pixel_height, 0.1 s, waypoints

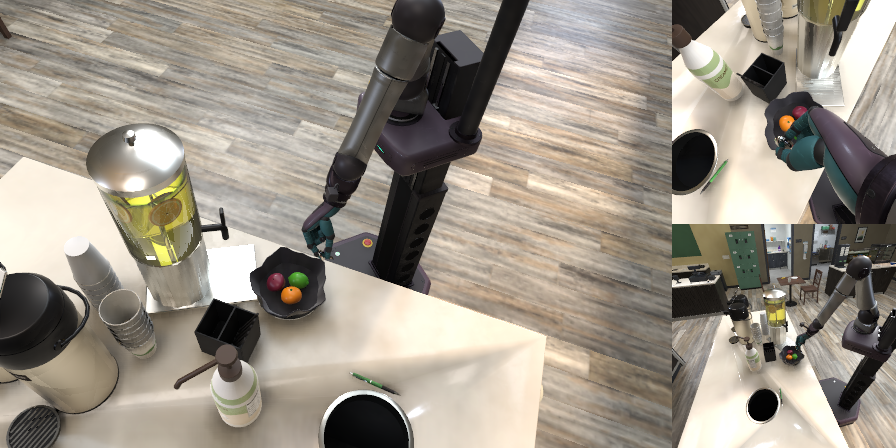R 46 1044 666, 30 76 -58, -91 41 5, 0, tips 15 43 123, 16 56 124, 7 45 63, -10 43 56, -22 41 51. Camera 1282, 6 81 59, 100 -7 0

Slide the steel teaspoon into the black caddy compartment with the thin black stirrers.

R305257254476504507500t501510496i501491497m500500501r500500500l500500500
